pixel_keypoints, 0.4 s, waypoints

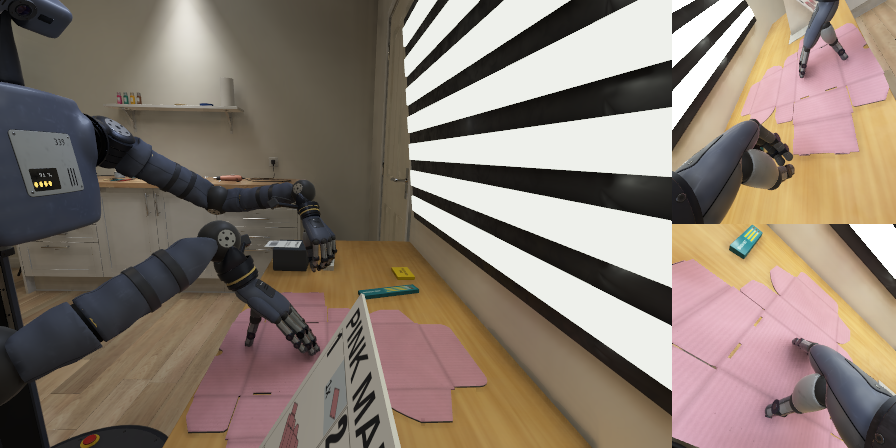R -136 231 613, -17 96 22, 99 16 5, 96, tips 17 13 127, 25 136 106, 4 144 112, -16 136 106, -35 120 90. L -61 117 877, -2 98 22, -51 -20 84, 3, tips 15 -38 125, 21 -56 125, 4 -56 125, -12 -56 122, -27 -59 109. Base. Camera 376, 2 -98 -22

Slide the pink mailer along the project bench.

R420593500382670499440684500t500501500i500500500m499493503r500500500l500500500 L478498500475558504480564496t500500500i500500500m500501500r500500500l499499500 B500500500
